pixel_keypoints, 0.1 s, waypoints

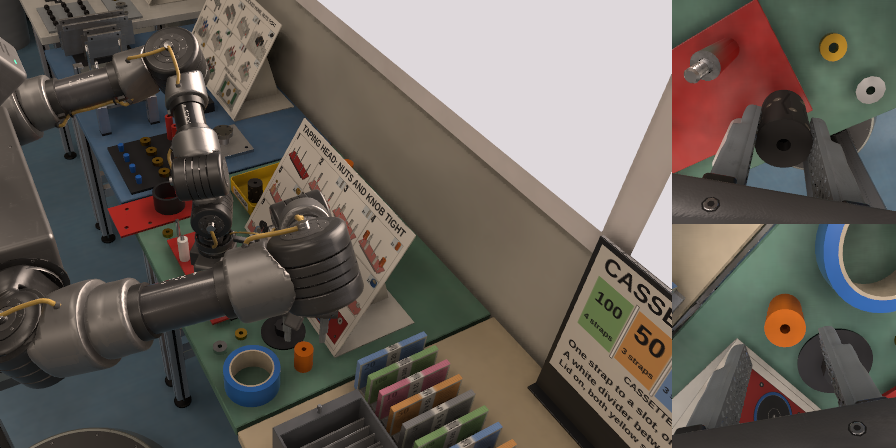R -57 202 1228, -6 75 66, -100 -5 -3, 52. L -230 133 1312, -6 75 66, -18 64 -74, 35. Camera 1064, 6 -75 -66

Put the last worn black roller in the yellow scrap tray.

R470596500 L377480462379557474383546455
